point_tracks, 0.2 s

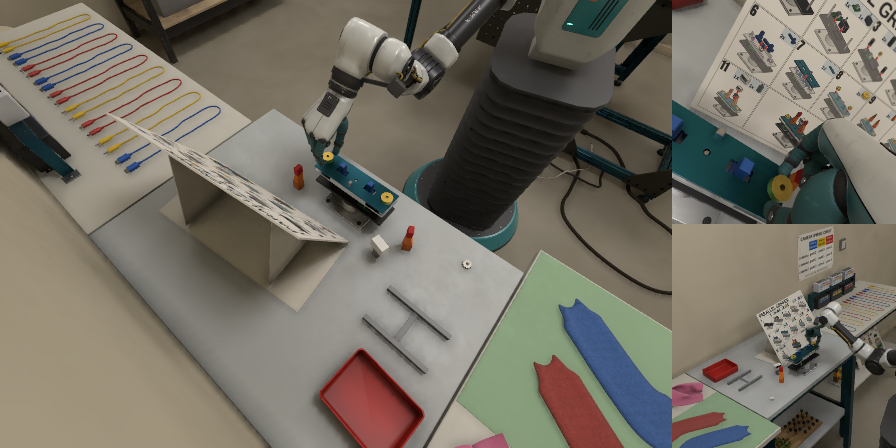R -15 -152 682, 0 50 87, -68 63 -37, 15, tips 15 26 124, 15 68 125, 7 44 68, -10 40 60, -22 40 55. Base. Camera 630, 2 -50 -87
0: (327.3, 110.6, 0.578)
1: (333.6, 150.4, 0.689)
2: (322.8, 159.0, 0.676)
3: (0.015, 0.026, 0.124)
4: (0.015, 0.068, 0.125)
5: (0.007, 0.044, 0.068)
6: (-0.010, 0.040, 0.060)
7: (-0.022, 0.040, 0.055)
base: (0.000, 0.000, 0.000)

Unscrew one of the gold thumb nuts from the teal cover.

0: (328.2, 110.4, 0.577)
1: (335.9, 153.0, 0.684)
2: (321.1, 155.9, 0.679)
3: (0.015, 0.029, 0.125)
4: (0.015, 0.066, 0.126)
5: (0.006, 0.044, 0.074)
6: (-0.010, 0.040, 0.066)
7: (-0.021, 0.039, 0.060)
